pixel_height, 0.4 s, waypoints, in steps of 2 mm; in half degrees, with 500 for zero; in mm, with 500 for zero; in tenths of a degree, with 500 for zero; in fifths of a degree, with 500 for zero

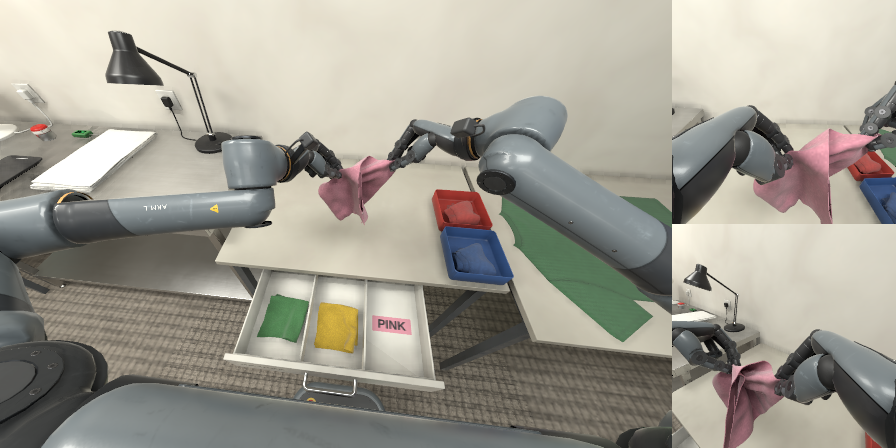R 124 288 413, -56 82 9, -14 -21 97, 0, tips 15 40 124, 24 51 125, 6 48 124, -14 43 57. L 1 326 423, 68 72 14, 10 9 -99, 0, tips 19 -44 121, 25 -59 125, 6 -55 123, -14 -43 57. Base. Head 6 50. Camera 1487, 0 77 64, 100 0 0

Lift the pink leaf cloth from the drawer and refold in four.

R393155606507484476500t504522492i499488495m500491495r500500500 L337175577500497492500t502479490i499516494m500511494r500501500 B500500500
